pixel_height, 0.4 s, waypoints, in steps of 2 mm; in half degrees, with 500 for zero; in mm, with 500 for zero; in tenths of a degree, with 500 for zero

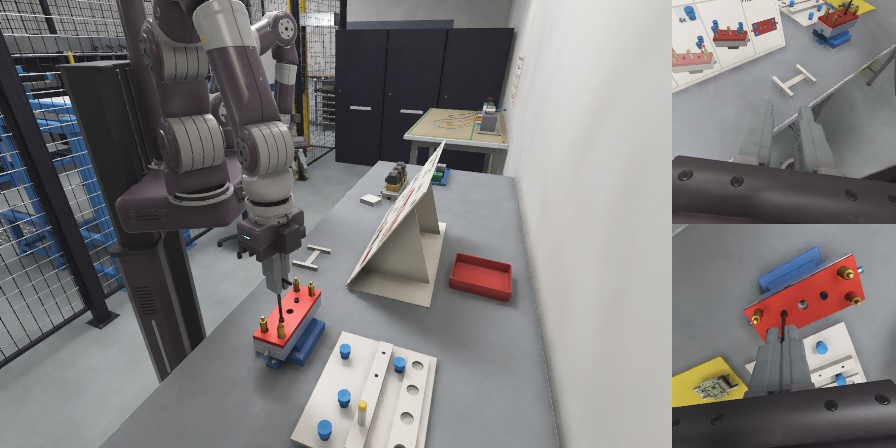R -95 347 453, 0 100 0, 62 0 79, 4. L -108 332 980, 32 45 -83, -93 0 -36, 24. Base. Camera 1353, 0 47 89, 100 0 0

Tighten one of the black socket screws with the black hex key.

R277282503500564500496 L298169510500500500500 B500500500
